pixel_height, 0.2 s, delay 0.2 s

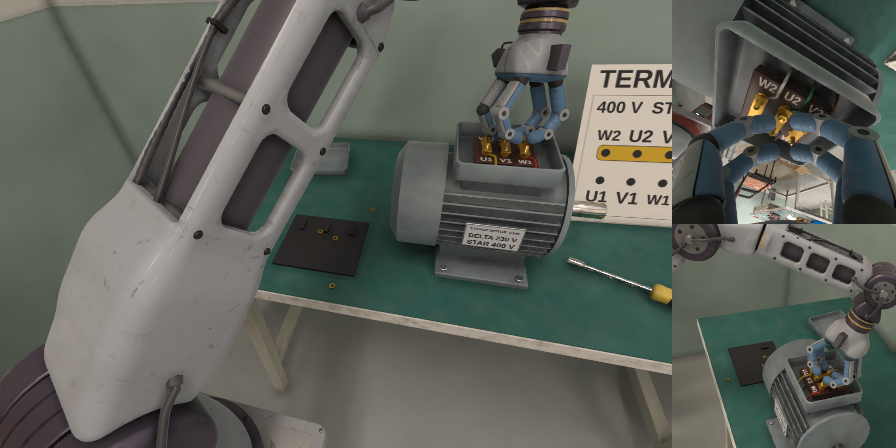R 258 302 492, -12 93 -35, 95 20 22, 13, tips 18 -15 131, 18 14 131, -18 14 130, -18 -13 131. Base. Camera 535, -5 68 73, 100 7 0

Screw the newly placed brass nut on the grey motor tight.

R515139235500468500501t500500500i500500500m500501500r500499500 B500500500
